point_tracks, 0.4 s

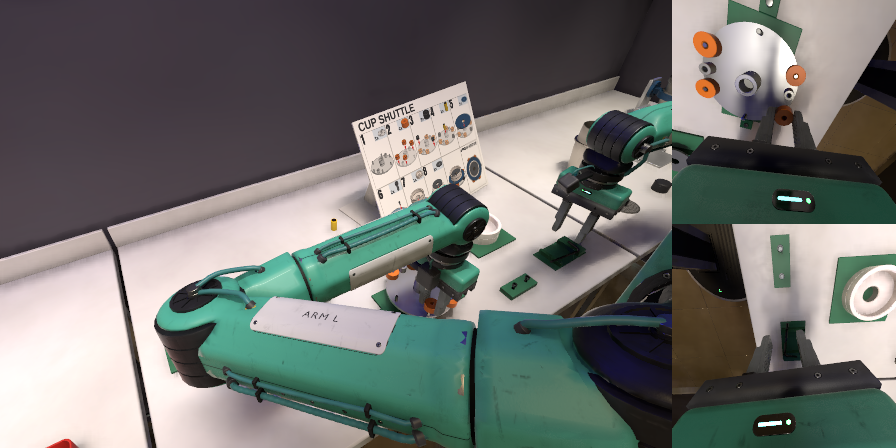R 477 13 754, 0 77 64, -61 -51 61, 36. L 178 146 683, 0 77 64, 61 50 -61, 26. Base. Camera 1471, 0 -77 -64
0: (594.8, 179.9, 0.677)
1: (582.4, 236.8, 0.737)
2: (554.8, 222.5, 0.771)
10: (443.5, 255.4, 0.606)
11: (441.0, 309.6, 0.669)
12: (421.9, 294.0, 0.697)
base: (0.000, 0.000, 0.000)

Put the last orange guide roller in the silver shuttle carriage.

0: (594.7, 180.0, 0.677)
1: (582.4, 236.8, 0.737)
2: (554.8, 222.6, 0.771)
10: (443.2, 255.8, 0.608)
11: (439.6, 308.9, 0.672)
12: (422.8, 295.2, 0.696)
